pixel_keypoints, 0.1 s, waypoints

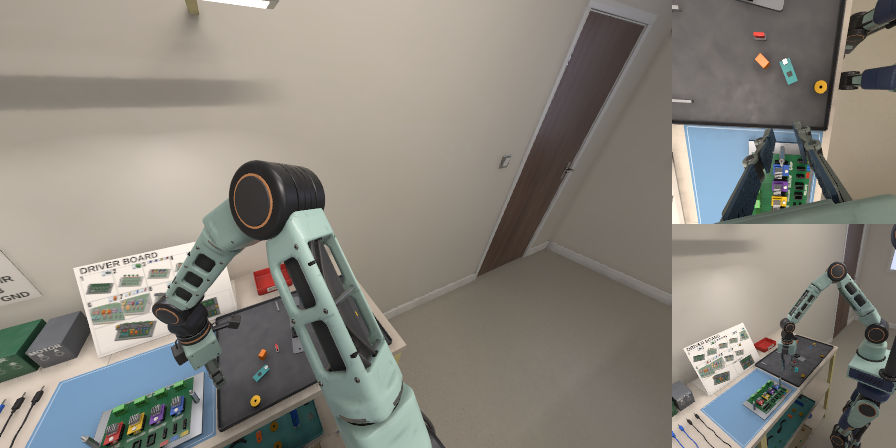R -318 400 597, -1 86 51, 69 37 -62, 33. Base. Camera 742, 0 -86 -51

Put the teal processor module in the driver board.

R392672539397698536408722534 B500500500
